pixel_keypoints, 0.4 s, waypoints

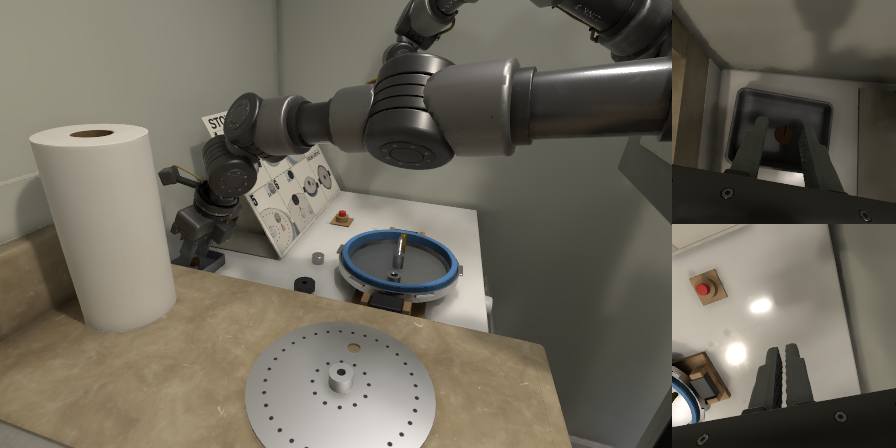R 134 -178 931, -4 90 43, 38 -38 84, 6. L -259 57 687, -46 69 55, 42 -37 83, 32. Base. Camera 391, 4 -90 -43

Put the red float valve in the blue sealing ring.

R558316500552393496554388503 L386443465376511470355527469 B500500500
